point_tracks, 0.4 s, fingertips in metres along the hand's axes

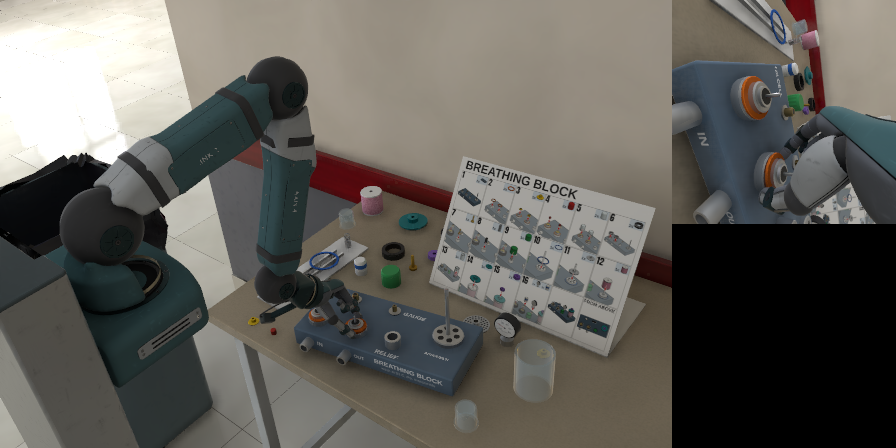R 36 202 1390, 60 74 30, 28 -55 78, 26, tips 13 17 124, 15 72 126, 6 45 63. Base. Camera 996, -12 -83 -54
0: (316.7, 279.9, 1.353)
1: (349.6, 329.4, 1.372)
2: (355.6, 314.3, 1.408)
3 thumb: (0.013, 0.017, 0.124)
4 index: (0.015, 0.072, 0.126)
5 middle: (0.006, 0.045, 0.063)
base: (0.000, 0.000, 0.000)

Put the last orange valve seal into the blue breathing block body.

0: (316.7, 279.8, 1.354)
1: (348.7, 331.4, 1.367)
2: (356.4, 312.2, 1.413)
3 thumb: (0.014, 0.006, 0.124)
4 index: (0.015, 0.086, 0.126)
5 middle: (0.006, 0.044, 0.066)
